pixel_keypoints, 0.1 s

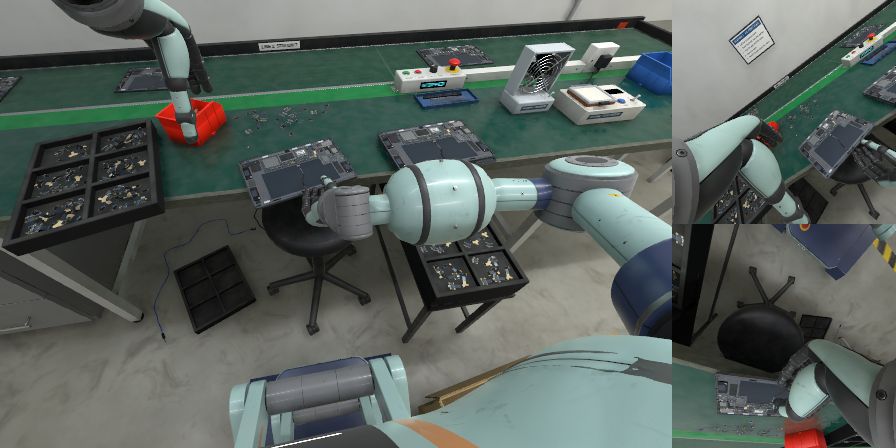R -31 -81 601, -20 -71 67, -30 70 65, 18, tips 15 30 124, 21 64 125, 4 64 125, -12 65 122. L -182 -153 361, 0 61 80, 17 78 -60, 96, tips 15 12 123, 21 -106 124, 4 -106 125, -13 -107 122. Camera 469, 0 -61 -80

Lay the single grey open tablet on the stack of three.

R504516550488442515486463530t500499500i500501500m500501500r500500500 L311149500
